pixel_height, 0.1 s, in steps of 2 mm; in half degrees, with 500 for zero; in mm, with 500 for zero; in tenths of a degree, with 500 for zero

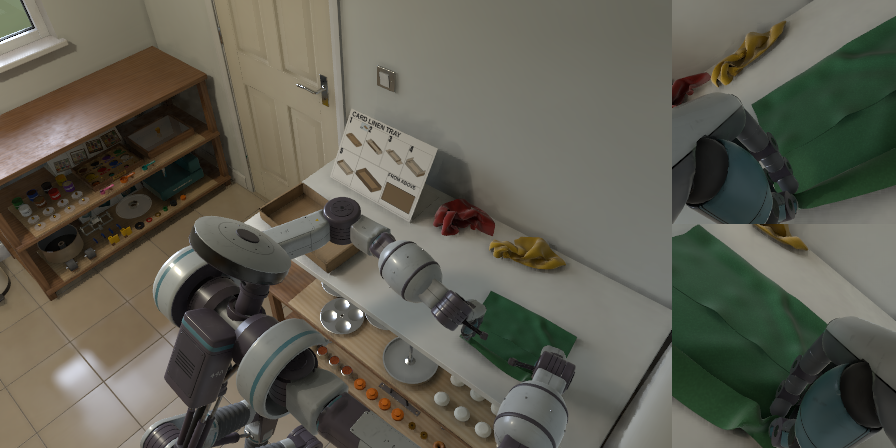R 510 1474 808, -1 100 -1, 55 2 84, 0, tips 23 50 151, 30 70 153, 6 70 153. L 318 1434 943, -2 100 -3, -59 -3 -81, 0, tips 22 -52 151, 30 -69 154, 6 -66 153. Base. Camera 2293, -4 71 71, 100 6 0

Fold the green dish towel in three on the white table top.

R541379408500500500500t500510497i500494498m500498499 L468333429t501489496i500510497m500502499 B500500500
